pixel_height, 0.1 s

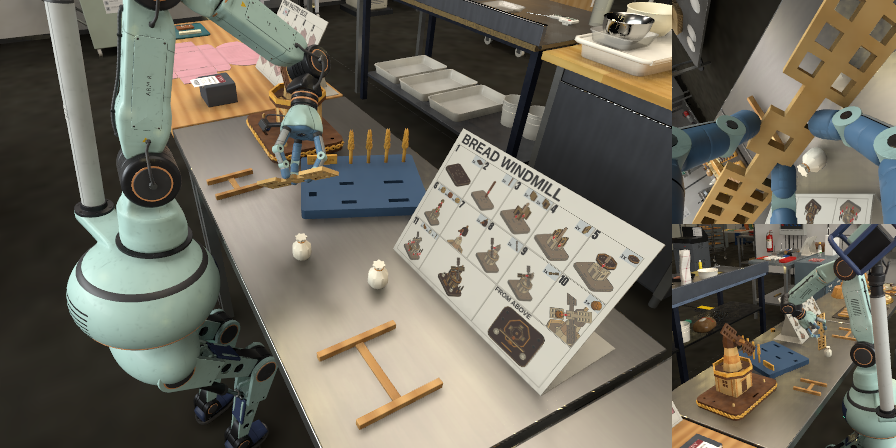R -84 522 840, -9 68 -73, 72 55 42, 36, tips 0 -26 147, 23 14 146, -23 13 147. Base. Camera 690, 0 61 79, 100 0 0

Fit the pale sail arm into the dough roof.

R289159178491491490485t500503499i495497498m505497498 B500500500
